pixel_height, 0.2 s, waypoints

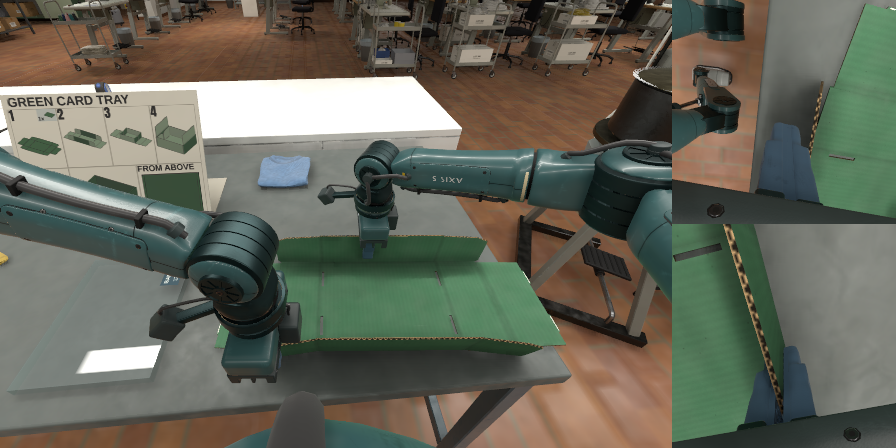R 65 449 427, -1 100 6, -1 -6 100, 2. L -84 397 182, 0 100 4, -1 -4 100, 0. Base. Head -6 41. Camera 487, 0 66 75, 100 0 0

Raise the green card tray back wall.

R367253036518500499498 L267369059497500500501 B500500500
